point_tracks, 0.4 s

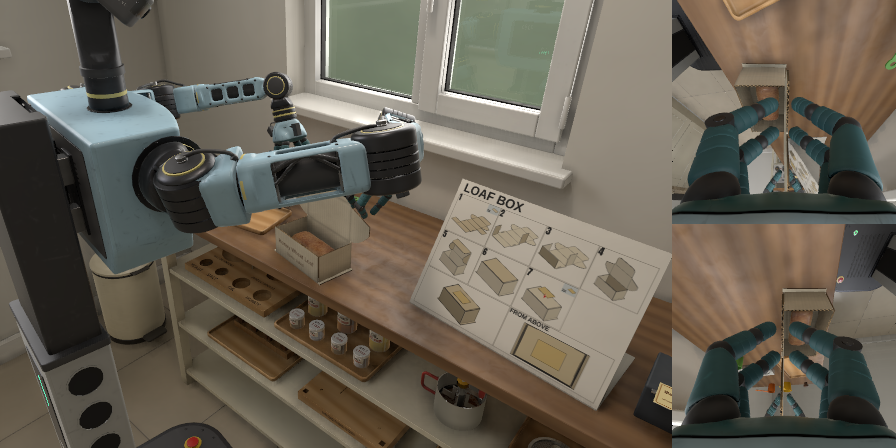R 64 -38 1160, -24 69 68, -77 30 -57, 12, tips 18 -15 129, 19 13 129, -19 14 128, -19 -12 128. L -101 -137 1331, 20 95 22, 77 -29 56, 13, tips 19 15 129, 19 -14 129, -19 -13 129, -19 14 129. Base. Camera 718, 2 -87 -48
0: (378.6, 165.7, 1.078)
1: (368.2, 204.3, 1.169)
2: (357.7, 208.2, 1.151)
3: (0.018, -0.015, 0.129)
4: (0.019, 0.013, 0.129)
5: (-0.019, 0.014, 0.128)
6: (-0.019, -0.012, 0.128)
10: (286.1, 124.7, 1.305)
11: (301.4, 169.1, 1.341)
12: (291.2, 172.1, 1.322)
13: (0.019, 0.015, 0.129)
14: (0.019, -0.014, 0.129)
15: (-0.019, -0.013, 0.129)
16: (-0.019, 0.014, 0.129)
base: (0.000, 0.000, 0.000)

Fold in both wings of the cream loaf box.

0: (376.6, 183.5, 1.101)
1: (364.8, 220.7, 1.189)
2: (358.4, 223.2, 1.177)
3: (0.018, -0.011, 0.129)
4: (0.019, 0.009, 0.129)
5: (-0.019, 0.009, 0.129)
6: (-0.019, -0.008, 0.128)
10: (287.8, 140.9, 1.324)
11: (301.0, 184.8, 1.356)
12: (294.8, 186.7, 1.345)
13: (0.019, 0.010, 0.129)
14: (0.019, -0.009, 0.128)
15: (-0.019, -0.007, 0.129)
16: (-0.019, 0.009, 0.128)
